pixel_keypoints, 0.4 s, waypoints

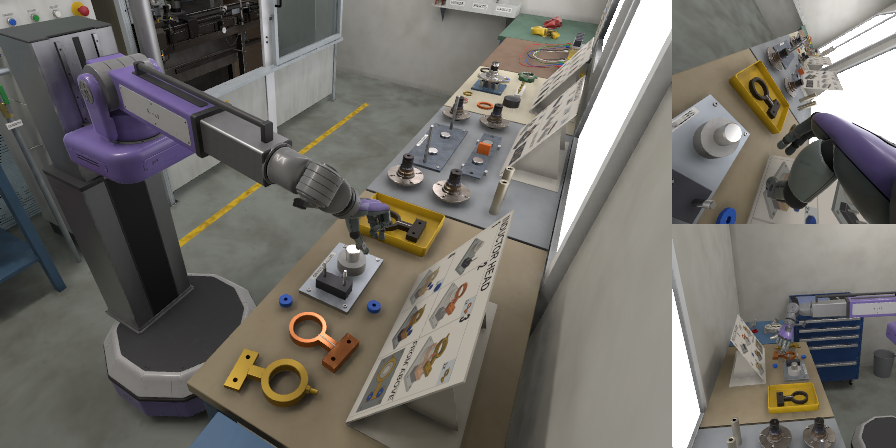R 79 38 907, 29 84 45, 57 -53 62, 41, tips 15 19 122, 23 75 123, 6 75 123, -9 31 79, -18 32 70. Camera 1594, 4 -78 -62

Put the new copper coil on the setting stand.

R492553395489638408509609417t500499500i500501501m500501500r500500499l500500501
